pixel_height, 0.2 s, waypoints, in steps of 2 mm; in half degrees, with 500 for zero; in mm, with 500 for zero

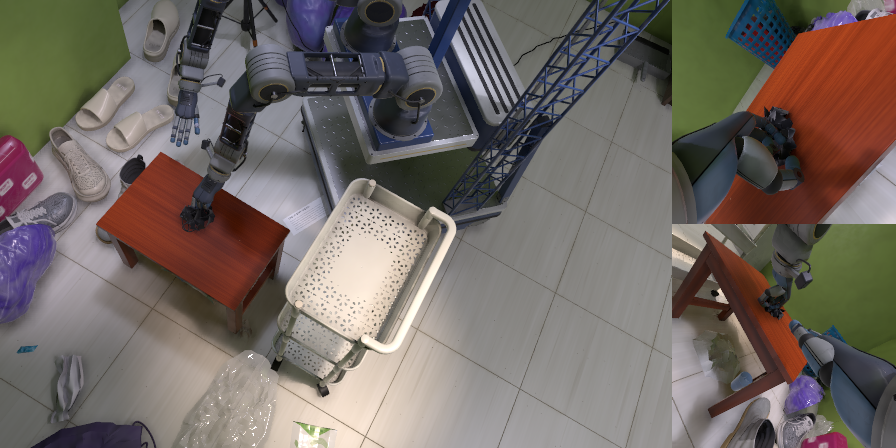R -210 1454 941, -3 96 -27, -13 -27 -95, 24, tips 46 87 63, 22 121 81, 3 127 88, -15 122 82. L -147 1486 720, -1 100 0, 58 0 82, 12, tips 14 -22 91, 14 -57 92, 5 -37 62, -8 -34 55. Camera 1842, 14 90 41, 99 -16 0

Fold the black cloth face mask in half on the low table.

R189128194500500500501t500500501m500502497r500500500 L204200179500500500501t500500500i499500500m500500500r500500500
